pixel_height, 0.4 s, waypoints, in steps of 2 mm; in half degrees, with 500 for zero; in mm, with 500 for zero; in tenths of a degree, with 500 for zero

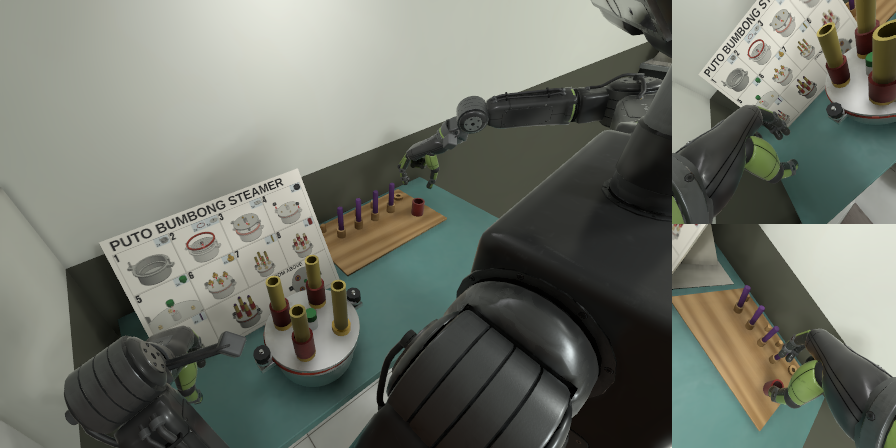R 197 497 801, 0 100 0, -87 0 50, 49, tips 15 15 124, 23 79 125, 7 79 125, -10 40 66, -21 39 60. L -245 497 261, 0 100 0, 35 0 -94, 41, tips 15 -19 124, 23 -75 125, 6 -75 125, -10 -40 66, -22 -39 60. Base. Camera 1470, -4 62 78, 100 6 0

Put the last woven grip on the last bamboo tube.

R421182469500495500501t500501500i500500500m500500500r500499499l500500500 L195378486500500500501t500500500i500501500m500500500r500500499l500501500 B500501500
